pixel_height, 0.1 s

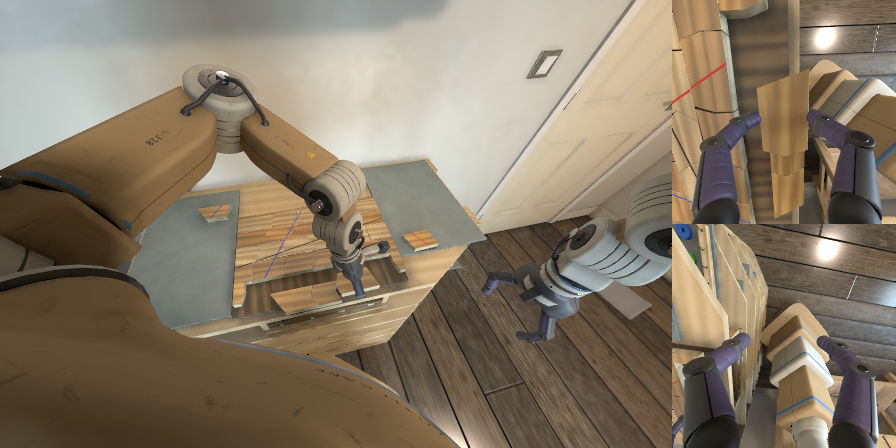R 350 478 153, -1 100 0, 33 0 -94, 79, tips 0 -48 146, 0 47 147. L 49 528 247, 20 98 5, 22 0 -97, 51, tips 0 34 146, 0 -34 146. Base. Camera 605, 0 78 63, 100 0 0

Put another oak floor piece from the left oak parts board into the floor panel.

R503310127i500500500 L355279073500500500486t500481495i500527492 B500500500
